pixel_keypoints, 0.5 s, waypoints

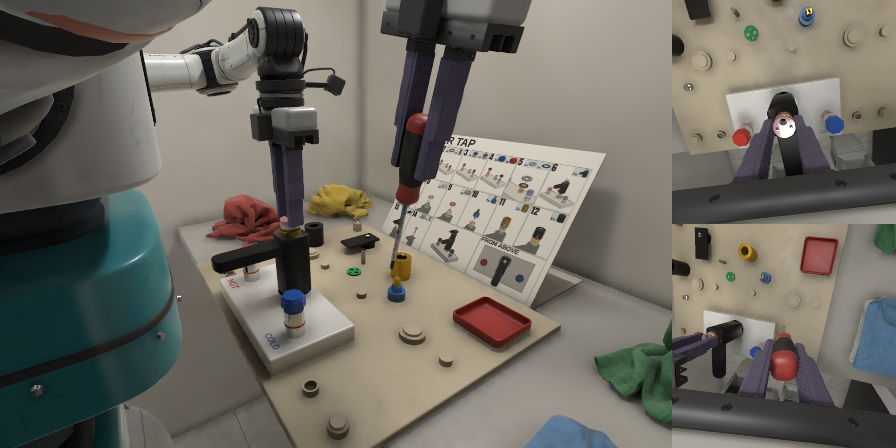R 87 -69 391, -9 85 52, 52 49 -70, 29. L -74 -15 570, 2 93 36, 53 30 -80, 30. Base. Camera 382, -2 -93 -36

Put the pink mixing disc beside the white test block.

R604225500571400475583410526 L448368496456483517451479476 B500500500
